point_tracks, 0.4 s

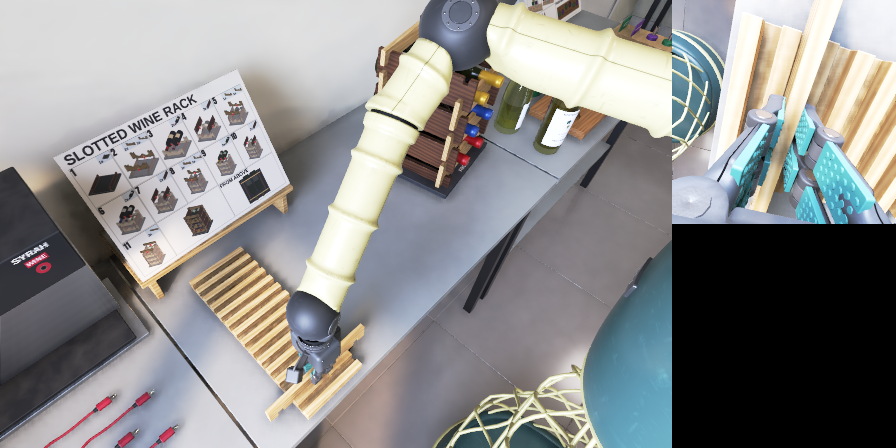R -36 289 882, 0 63 77, -69 -56 46, 11. Base. Camera 1708, 0 -63 -77
0: (314.8, 341.1, 0.789)
1: (322.2, 372.0, 0.875)
2: (311.7, 361.0, 0.889)
base: (0.000, 0.000, 0.000)

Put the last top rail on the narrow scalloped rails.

0: (314.4, 332.8, 0.764)
1: (320.1, 363.4, 0.853)
2: (313.1, 356.1, 0.862)
